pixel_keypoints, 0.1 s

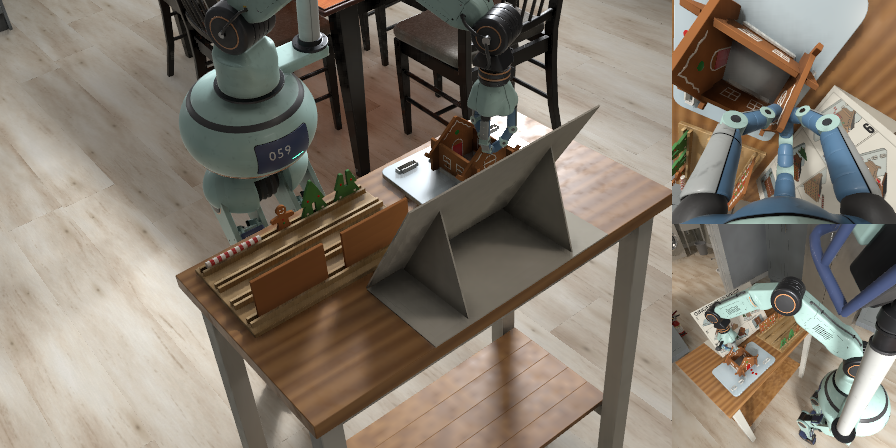R 305 -156 1714, 7 76 64, 55 51 -67, 2, tips 0 -11 146, 4 6 145, -6 6 144. Base. Camera 1080, -12 -77 -62

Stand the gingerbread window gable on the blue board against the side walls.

R655304501646377503658388499t500518490i481486485m517488487 B500500500
